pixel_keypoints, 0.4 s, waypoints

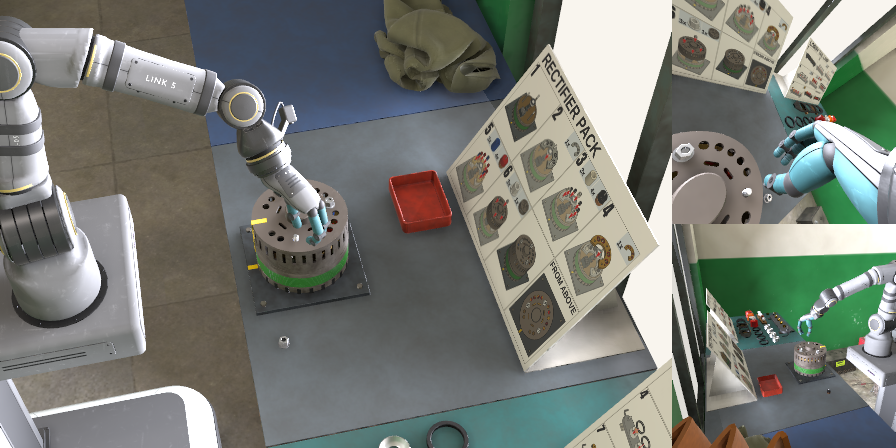R -45 7 1455, 2 65 76, 70 53 -48, 23, tips 13 21 105, 20 57 105, 5 57 106. Base. Camera 1279, -2 -65 -76

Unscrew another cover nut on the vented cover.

R476393519474460520484493515t500500500i500500500m500500500
